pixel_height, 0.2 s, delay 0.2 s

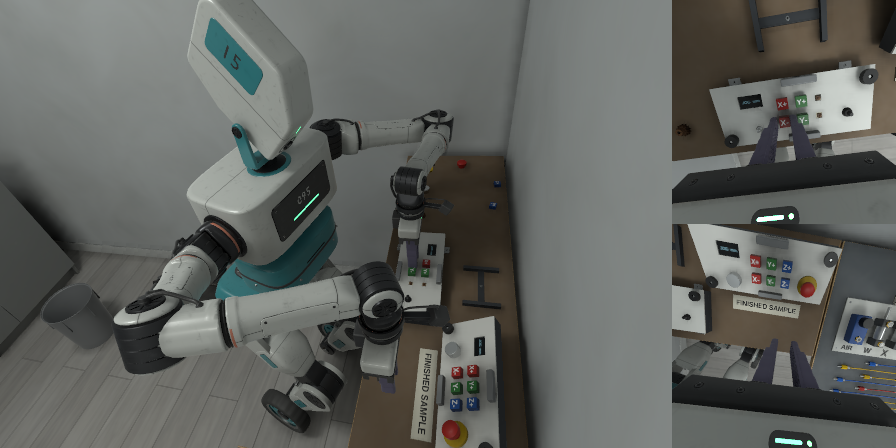R -14 699 346, 0 100 0, -24 0 -97, 23. L 79 813 729, 0 100 0, -24 0 -97, 23. Base. Camera 868, -11 67 74, 99 16 0

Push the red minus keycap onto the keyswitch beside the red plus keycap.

R389377169500500500500 L429233083500498497509 B500500500
